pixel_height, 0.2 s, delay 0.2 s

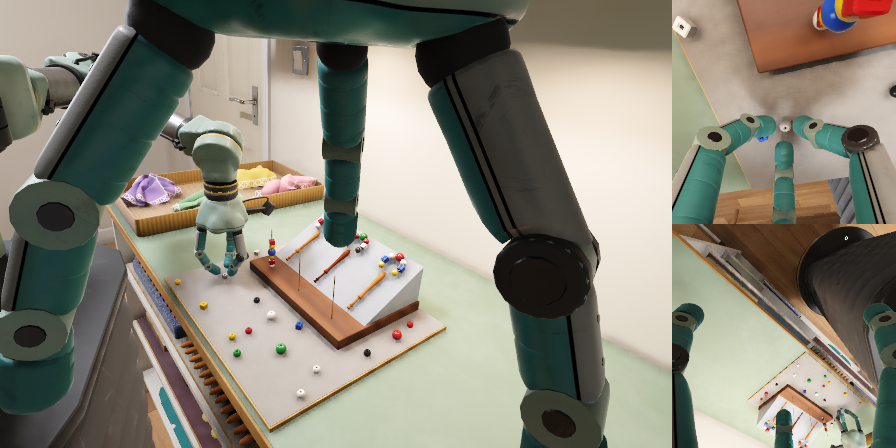R -3 88 116, 0 100 0, -79 0 62, 142, tips 0 -82 147, 71 41 147, -71 41 147. L -194 411 684, 0 100 0, 83 0 -56, 18, tips 0 18 147, 15 -9 147, -15 -8 147. Base. Camera 448, 3 41 91, 100 -7 0

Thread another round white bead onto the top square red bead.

R310313360500500500500 L224270026500500500501t500500500i500500500m500500500 B500500500
